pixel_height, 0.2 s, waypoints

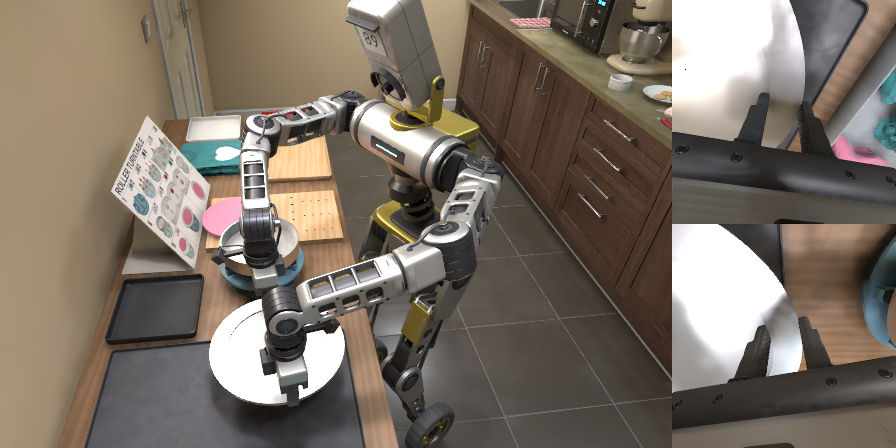R -152 795 773, 0 100 0, -28 0 96, 33. L -82 795 548, 0 100 0, 28 0 -96, 32. Base. Camera 921, 0 60 80, 100 0 0

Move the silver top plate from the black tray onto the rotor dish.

R264290141500500499467 L287377141499498501468 B500500500
